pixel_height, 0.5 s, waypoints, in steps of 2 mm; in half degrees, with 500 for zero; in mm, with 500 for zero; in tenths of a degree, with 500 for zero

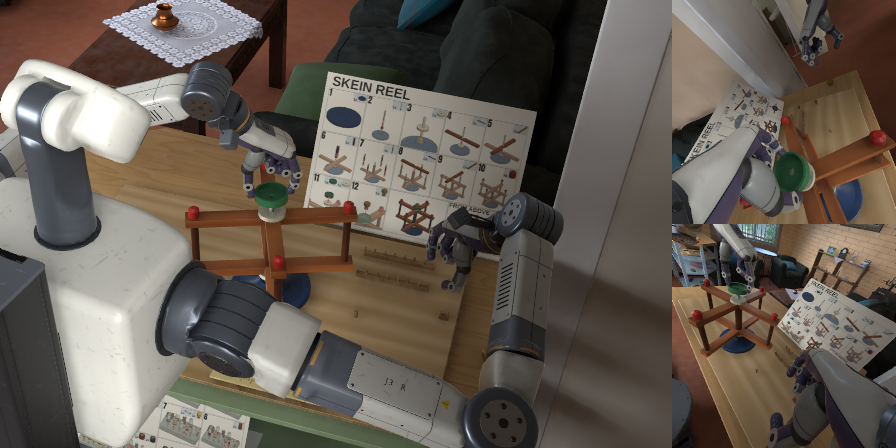R 218 997 1091, -33 94 -9, -25 0 97, 36, tips 15 12 111, 15 82 113, 6 44 75, -10 40 66, -21 40 59. L -56 964 1251, 0 100 0, -97 0 -24, 35, tips 15 -12 124, 15 -79 126, 6 -45 63, -10 -43 56, -22 -42 51. Base. Camera 1928, 4 64 77, 100 -6 0

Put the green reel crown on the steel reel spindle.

R436272466500500500501t500500500i500500500m500500500r500500500l500500500 L272193477501500499485t501487499i501512499m500500500r500500500l501501501 B500500500
